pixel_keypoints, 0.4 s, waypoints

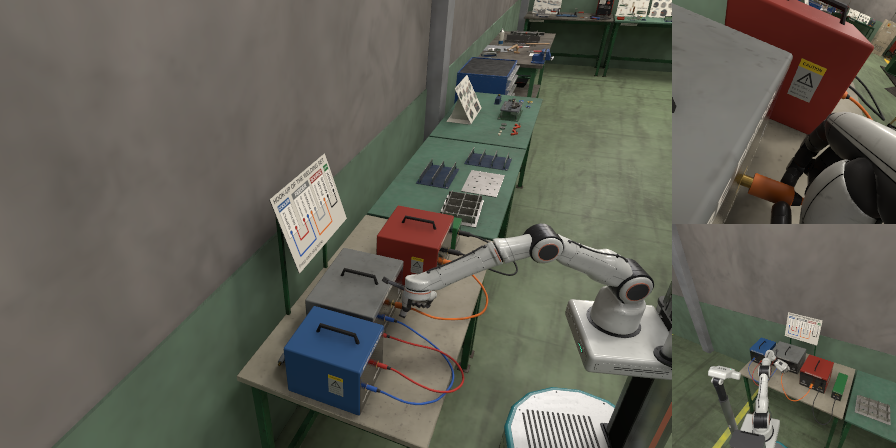R 270 330 1860, -18 76 62, 48 -49 73, 7, tips 24 46 154, 26 83 157, 9 64 89, -15 61 79, -31 60 72. Base. Camera 1318, -3 -85 -52

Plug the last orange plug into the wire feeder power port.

R575594501565627503567624499t503520491i504480489m500499501r500501500l501500500 B500500500
